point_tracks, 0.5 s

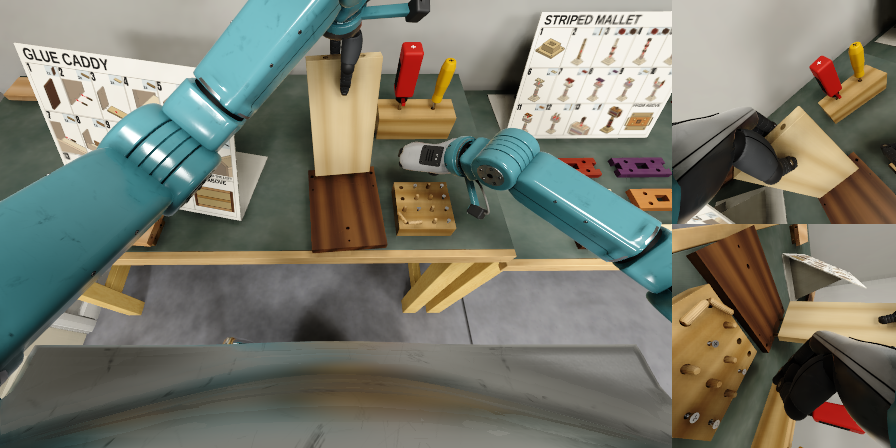R 171 -132 631, 15 -15 98, -97 -22 12, 0, tips 21 44 81, 18 48 125, 6 43 74. L 13 -239 501, 0 57 82, 10 82 -57, 11, tips 16 -37 122, 21 -63 125, 5 -64 125. Base. Head 0 62. Camera 1384, 0 -47 -88
0: (421.7, 158.3, 0.514)
1: (418.8, 162.6, 0.630)
2: (409.6, 160.7, 0.632)
3: (0.021, 0.044, 0.081)
4: (0.018, 0.048, 0.125)
5: (0.006, 0.043, 0.074)
10: (344.0, -0.1, 0.402)
11: (343.5, 88.7, 0.492)
12: (341.4, 78.8, 0.510)
13: (0.016, -0.037, 0.122)
14: (0.021, -0.063, 0.125)
15: (0.005, -0.064, 0.125)
base: (0.000, 0.000, 0.000)
head: (-0.001, 1.081)

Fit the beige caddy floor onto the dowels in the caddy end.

0: (421.7, 158.2, 0.514)
1: (418.8, 162.6, 0.630)
2: (409.5, 160.7, 0.632)
4: (0.017, 0.047, 0.124)
10: (344.9, 3.2, 0.399)
11: (343.6, 88.4, 0.496)
12: (342.3, 81.4, 0.507)
13: (0.020, -0.073, 0.102)
14: (0.020, -0.034, 0.110)
15: (0.005, -0.051, 0.119)
